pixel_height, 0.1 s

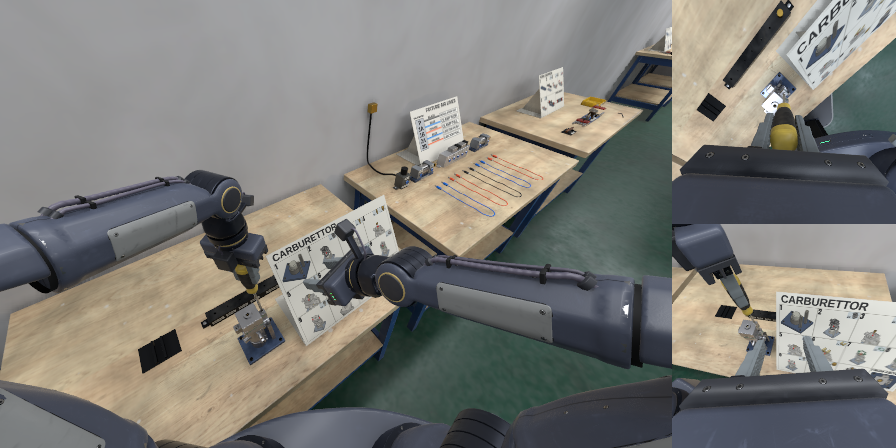R -34 447 320, -60 64 47, 62 0 79, 54. L -195 472 333, 1 100 1, 97 0 -24, 29. Base. Camera 772, 0 69 73, 100 0 0

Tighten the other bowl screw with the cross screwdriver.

R319273324 L246276297499554501497 B500500500
